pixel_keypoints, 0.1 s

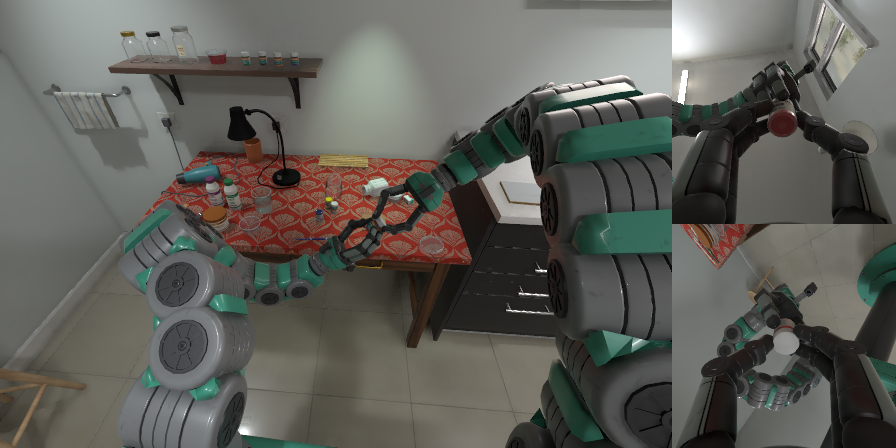R 111 -9 685, -77 57 29, 60 80 5, 19, tips 0 -18 145, 12 18 146, -12 18 146. L 85 10 696, 77 -57 -29, -21 -66 73, 20, tips 0 19 145, 12 -19 146, -12 -17 147. Camera 738, 0 -74 -67

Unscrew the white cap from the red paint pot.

R589447500543487501548498498t500520491i500484494m500486496 L496544500533499493536510508t500495498i500505498m500504499
